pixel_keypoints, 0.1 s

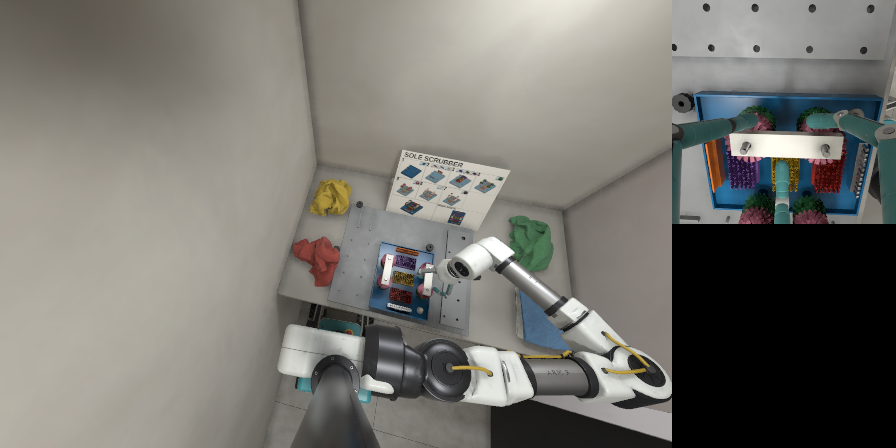R 360 210 1013, -5 36 93, -68 67 -29, 59, tips 0 -38 199, 30 17 199, -32 16 201. Base. Camera 1911, -1 -40 -91

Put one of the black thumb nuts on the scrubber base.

R609570482602566486588592482t500500500i501502501m500501500 B500500500
